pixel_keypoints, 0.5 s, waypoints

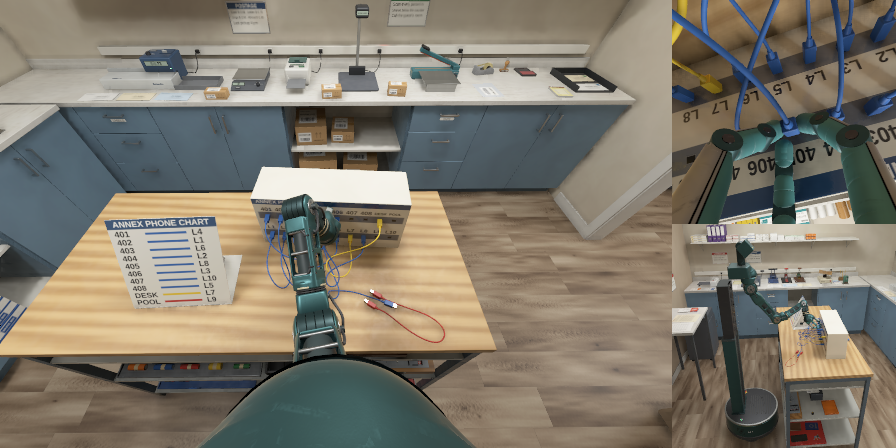R -36 1 831, 1 -10 100, -65 -76 -7, 14, tips 0 -8 153, 18 11 155, -14 8 152. Base. Head 0 50. Camera 802, 0 -64 -77

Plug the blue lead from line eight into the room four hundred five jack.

R486505504489502502485495504t500507497i487493494m500500500 B500500500
